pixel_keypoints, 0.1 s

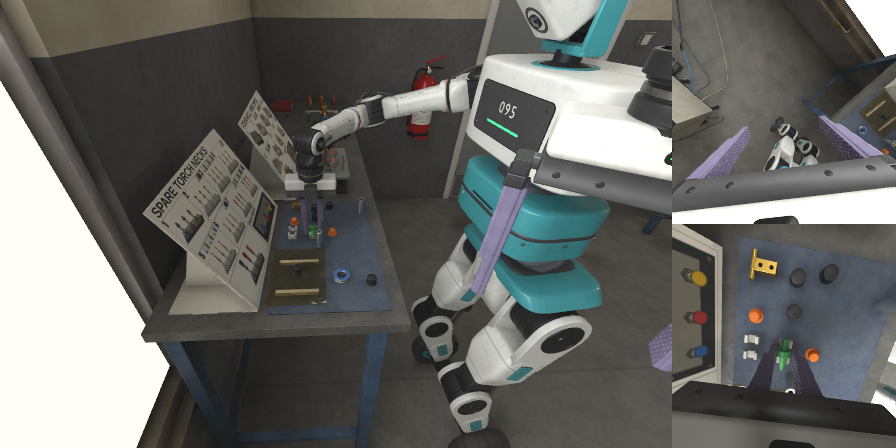R -66 13 868, -1 81 59, 100 -2 4, 27. L 204 77 270, -1 81 59, -84 -33 44, 128. Base. Camera 542, 1 -81 -59

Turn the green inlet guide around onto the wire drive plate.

R475449497469504498482503497 L807452500640577500835690500 B500500500
